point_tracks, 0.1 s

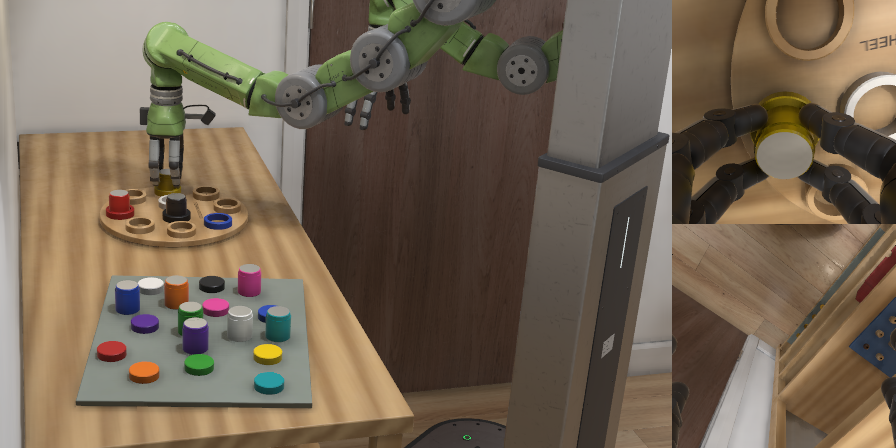R 84 -222 2256, -5 92 39, -60 28 -75, 126, tips 18 -74 147, 18 74 147, -18 74 147, -18 -74 147. L -322 -90 2131, -5 92 39, 2 39 -92, 18, tips 20 16 146, 18 -18 146, -18 -15 146, -18 15 145. Base. Camera 802, 5 -92 -39
0: (380.8, 54.3, 2.210)
1: (397.1, 105.3, 2.311)
2: (355.6, 120.3, 2.202)
3: (0.018, -0.074, 0.147)
4: (0.018, 0.074, 0.147)
5: (-0.018, 0.074, 0.147)
6: (-0.018, -0.074, 0.147)
10: (165.5, 115.4, 2.085)
11: (164.6, 179.4, 2.114)
12: (166.9, 172.4, 2.149)
13: (0.020, 0.016, 0.146)
14: (0.018, -0.018, 0.146)
15: (-0.018, -0.015, 0.146)
16: (-0.018, 0.015, 0.145)
base: (0.000, 0.000, 0.000)

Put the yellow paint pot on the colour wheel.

0: (380.7, 54.3, 2.210)
1: (397.0, 105.3, 2.311)
2: (355.5, 120.3, 2.202)
10: (165.5, 116.5, 2.086)
11: (164.1, 182.2, 2.106)
12: (167.6, 171.8, 2.158)
13: (0.019, 0.028, 0.146)
14: (0.018, -0.029, 0.146)
15: (-0.018, -0.028, 0.146)
16: (-0.018, 0.028, 0.146)
